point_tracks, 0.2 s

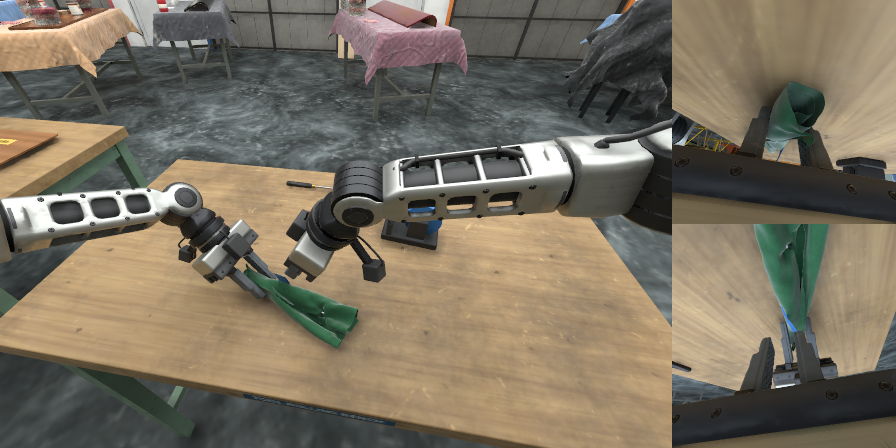R -66 68 483, -45 49 75, -37 66 -65, 24. L -141 117 551, 60 72 35, 36 -63 68, 31. Base. Camera 1328, 0 -73 -68
0: (326.0, 229.9, 0.393)
1: (302.0, 253.6, 0.497)
2: (290.1, 273.1, 0.469)
10: (216.3, 240.1, 0.509)
11: (269.3, 273.5, 0.568)
12: (255.2, 293.9, 0.534)
base: (0.000, 0.000, 0.000)

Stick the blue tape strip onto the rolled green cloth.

0: (325.9, 230.4, 0.387)
1: (306.0, 257.6, 0.492)
2: (293.7, 277.2, 0.463)
10: (216.4, 240.1, 0.509)
11: (269.3, 273.6, 0.568)
12: (255.4, 293.7, 0.534)
